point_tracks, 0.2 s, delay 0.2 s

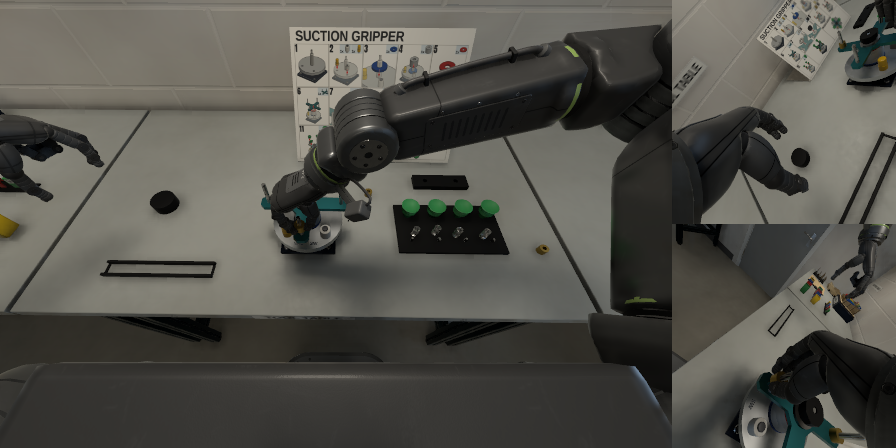R -64 3 419, 0 54 84, -100 0 0, 10, tips 13 25 105, 21 46 106, 6 50 106, -8 35 49, -18 35 44. L -398 -72 368, 0 54 84, -42 76 -49, 64, tips 12 -1 105, 20 -78 105, 5 -78 105, -9 -34 56, -18 -33 50. Base. Head 0 57. Camera 493, 0 -54 -84
0: (284.8, 175.1, 0.318)
1: (306.1, 224.7, 0.419)
2: (288.3, 224.8, 0.419)
3: (0.013, 0.025, 0.105)
4: (0.021, 0.046, 0.106)
5: (0.006, 0.050, 0.106)
6: (-0.008, 0.035, 0.049)
7: (-0.018, 0.035, 0.044)
10: (-32.7, 97.0, 0.267)
11: (39.8, 195.0, 0.347)
12: (93.6, 157.3, 0.388)
13: (0.012, -0.001, 0.105)
14: (0.020, -0.078, 0.105)
15: (0.005, -0.078, 0.105)
16: (-0.009, -0.034, 0.056)
17: (-0.018, -0.033, 0.050)
base: (0.000, 0.000, 0.000)
head: (0.001, 0.999)

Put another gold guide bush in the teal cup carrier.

0: (286.3, 181.1, 0.328)
1: (303.9, 228.3, 0.429)
2: (292.4, 228.3, 0.429)
3: (0.014, 0.035, 0.102)
4: (0.019, 0.042, 0.105)
5: (0.005, 0.045, 0.104)
7: (-0.018, 0.034, 0.044)
10: (-32.6, 97.0, 0.267)
11: (39.6, 195.1, 0.347)
12: (93.8, 157.2, 0.389)
14: (0.019, -0.078, 0.105)
